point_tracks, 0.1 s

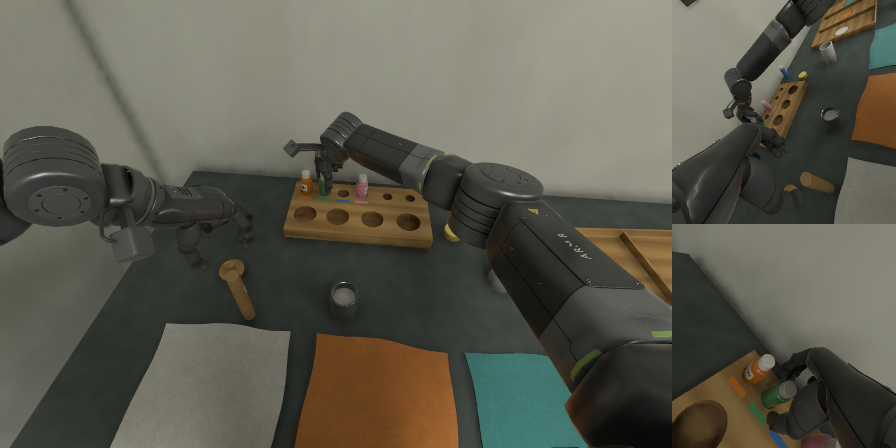R -28 -113 802, -2 67 74, -23 -73 65, 48, tips 15 15 124, 23 78 126, 6 78 125, -10 41 66, -22 40 59. L -173 42 468, 0 67 74, -72 51 -47, 52, tips 15 -13 125, 24 -80 125, 6 -80 125, -10 -40 66, -21 -39 59. Base. Head -11 46. Camera 590, 1 -67 -74
0: (324.0, 140.4, 0.712)
1: (327.0, 188.5, 0.780)
2: (321.6, 172.2, 0.823)
3: (0.015, 0.015, 0.124)
4: (0.023, 0.078, 0.126)
5: (0.006, 0.078, 0.125)
6: (-0.010, 0.041, 0.066)
7: (-0.022, 0.040, 0.059)
10: (196.2, 191.8, 0.379)
11: (200.6, 263.7, 0.451)
12: (242.7, 237.6, 0.485)
13: (0.015, -0.013, 0.125)
14: (0.024, -0.080, 0.125)
15: (0.006, -0.080, 0.125)
16: (-0.010, -0.040, 0.066)
17: (-0.021, -0.039, 0.059)
base: (0.000, 0.000, 0.000)
head: (-0.200, 0.800)

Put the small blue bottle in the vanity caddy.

0: (325.1, 127.0, 0.687)
1: (327.6, 177.1, 0.756)
2: (323.0, 162.4, 0.796)
3: (0.015, 0.017, 0.124)
4: (0.023, 0.077, 0.126)
5: (0.006, 0.077, 0.125)
6: (-0.010, 0.040, 0.066)
7: (-0.021, 0.039, 0.060)
10: (196.2, 191.8, 0.379)
11: (200.6, 263.7, 0.451)
12: (242.7, 237.5, 0.485)
13: (0.015, -0.012, 0.124)
16: (-0.010, -0.040, 0.065)
17: (-0.021, -0.039, 0.058)
